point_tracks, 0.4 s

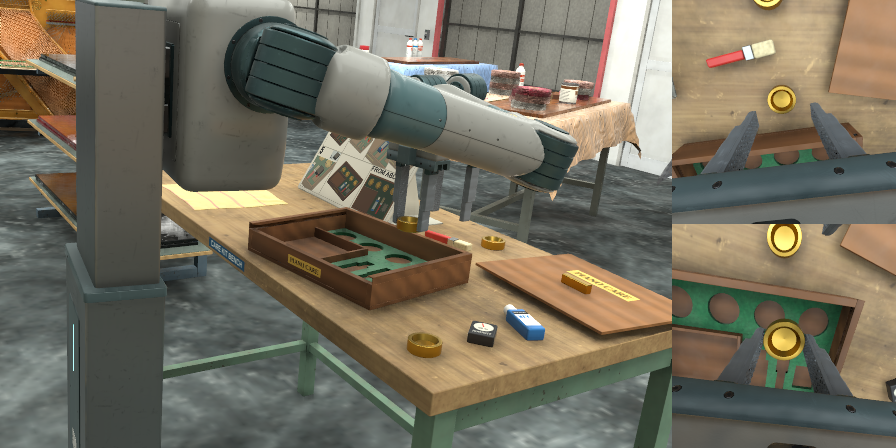R 152 -6 1539, -9 96 28, 67 26 -70, 56. L 247 -29 1643, -8 96 28, 66 26 -70, 75. Base. Camera 526, 9 -96 -28
0: (416.3, 162.3, 1.506)
1: (396.0, 215.3, 1.565)
2: (423.4, 225.0, 1.512)
10: (455.7, 155.2, 1.609)
11: (465.7, 215.0, 1.609)
12: (432.1, 204.0, 1.676)
base: (0.000, 0.000, 0.000)

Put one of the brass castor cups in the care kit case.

0: (412.2, 162.1, 1.521)
1: (392.9, 214.6, 1.581)
2: (418.8, 223.9, 1.530)
10: (455.6, 155.2, 1.609)
11: (465.7, 215.0, 1.610)
12: (432.0, 204.0, 1.676)
